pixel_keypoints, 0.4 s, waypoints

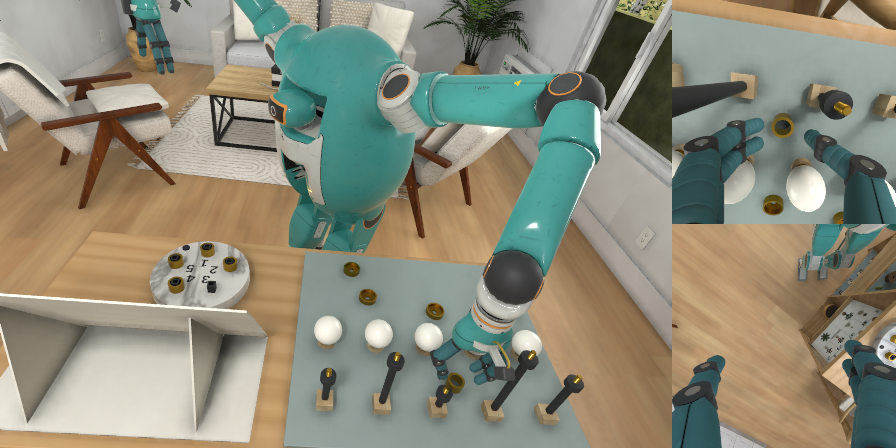R -454 -412 968, -10 78 62, 65 52 -55, 126, tips 0 -75 146, 12 74 147, -12 74 147. L 215 254 667, -10 78 62, -99 -3 -12, 44, tips 0 31 146, 12 -30 147, -12 -30 146. Base. Camera 646, 10 -78 -62

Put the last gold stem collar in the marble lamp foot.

R308171500m500500500 L639670534601731530634731529t500500500i500500500m500501500 B500500500
